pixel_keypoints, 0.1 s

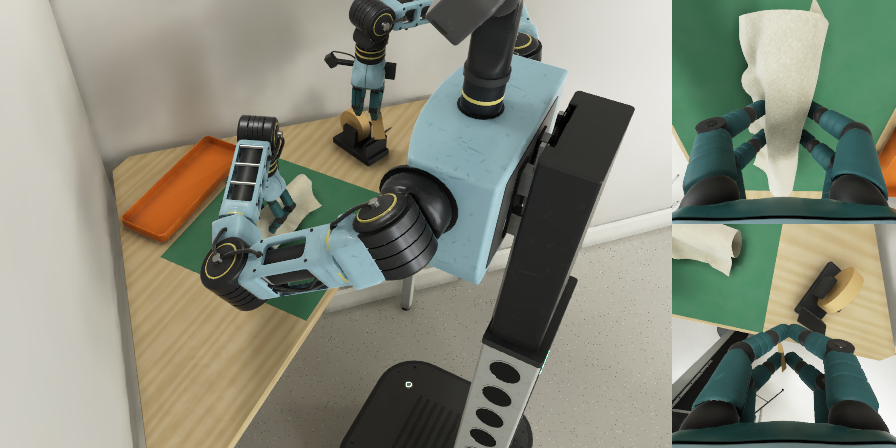R 66 -239 1417, -1 68 74, 22 -72 66, 0, tips 19 0 131, 19 10 131, -19 8 132, -19 -6 132. L -142 -12 1385, 0 69 72, -89 -33 31, 32, tips 19 25 130, 19 -23 130, -19 -22 130, -19 22 130. Base. Camera 1884, 0 -69 -72

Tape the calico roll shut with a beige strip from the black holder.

R527265497523342496528334495t500509495i500484492m500481490r500517491 L421416495418476495433486497t500491498i500513497m500513496r500488497 B500500500
